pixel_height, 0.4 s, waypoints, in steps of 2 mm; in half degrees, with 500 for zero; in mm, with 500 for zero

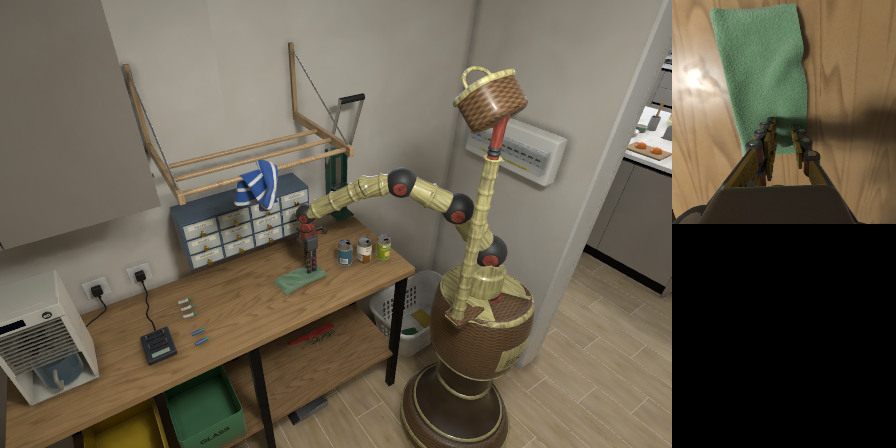R -123 1202 1393, 1 100 0, -54 1 84, 22. Camera 2130, 0 57 82, 100 0 0

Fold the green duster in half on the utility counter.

R309265464500500501485
